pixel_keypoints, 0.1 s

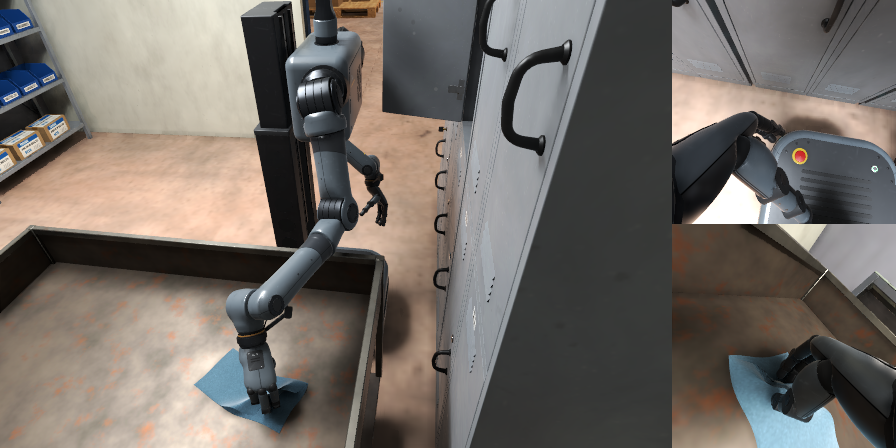R -148 392 956, 6 80 60, 21 58 -79, 22, tips 17 29 123, 25 67 125, 6 68 124, -13 41 65. L 151 -24 1738, -39 92 -1, -75 -33 -57, 96, tips 17 13 122, 29 -106 123, 6 -107 125, -18 -107 121. Camera 1501, -6 -79 -62

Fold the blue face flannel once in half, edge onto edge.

R426710501434739507437773495t500488501i501507500m500508501r500500502 L546450500525483500545497500
